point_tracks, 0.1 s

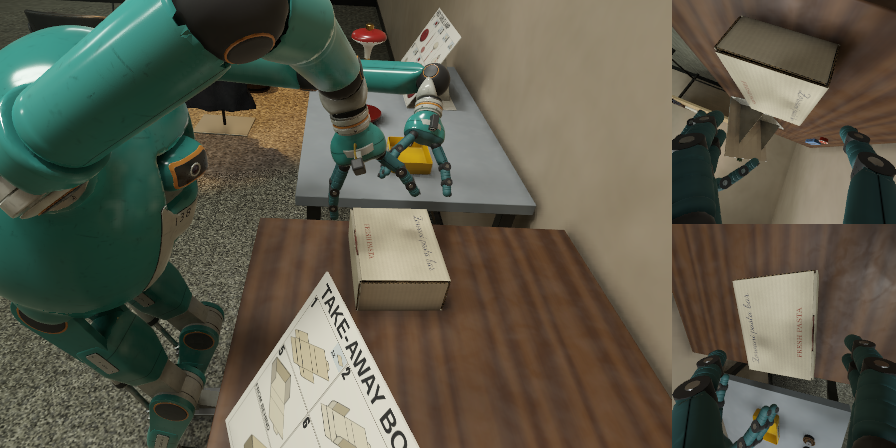R 66 -45 772, 27 74 61, -96 23 14, 126, tips 0 -74 146, 12 74 147, -12 74 147. L 168 -91 895, -19 95 -23, 93 25 26, 126, tips 0 72 146, 12 -73 147, -12 -74 147. Base. Camera 637, 5 -78 -63
0: (355.7, 140.1, 0.698)
1: (412.4, 188.0, 0.761)
2: (332.5, 207.8, 0.782)
3: (0.000, -0.074, 0.146)
4: (0.012, 0.074, 0.147)
5: (-0.012, 0.074, 0.147)
10: (424.7, 126.5, 0.922)
11: (446.8, 188.6, 0.914)
12: (384.2, 169.0, 0.876)
13: (0.000, 0.072, 0.146)
14: (0.012, -0.073, 0.147)
15: (-0.012, -0.074, 0.147)
base: (0.000, 0.000, 0.000)

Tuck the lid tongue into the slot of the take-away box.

0: (355.4, 139.6, 0.697)
1: (411.9, 187.8, 0.760)
2: (331.8, 207.3, 0.781)
3: (0.000, -0.075, 0.146)
10: (424.9, 125.5, 0.924)
11: (446.8, 187.5, 0.915)
12: (384.4, 167.7, 0.877)
13: (0.000, 0.076, 0.146)
14: (0.012, -0.074, 0.147)
